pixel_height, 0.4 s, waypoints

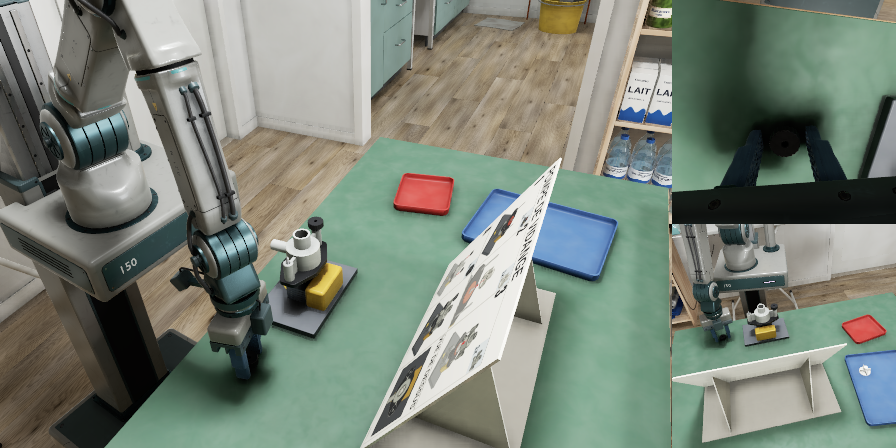R -165 659 560, 0 100 0, 25 0 97, 40. Camera 674, -3 59 81, 100 4 0

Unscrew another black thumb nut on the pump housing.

R246346042500507500500
